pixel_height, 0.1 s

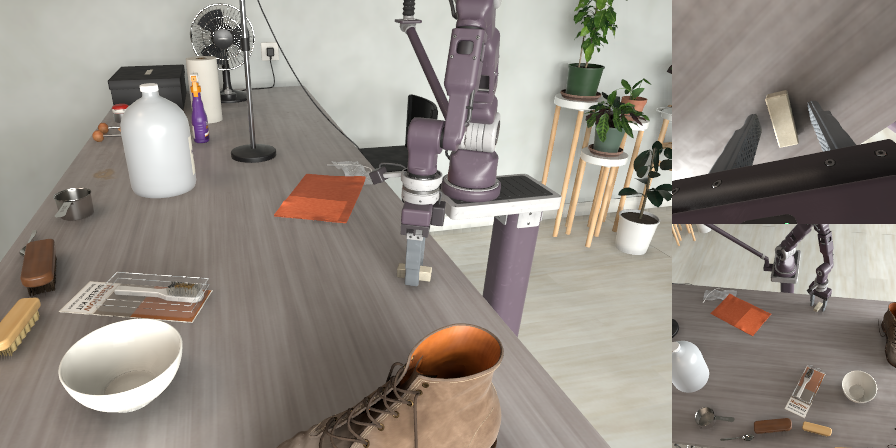R 145 494 815, 0 100 0, 26 0 97, 59. Camera 510, 0 44 90, 100 0 0

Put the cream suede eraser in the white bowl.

R413268016500500500460
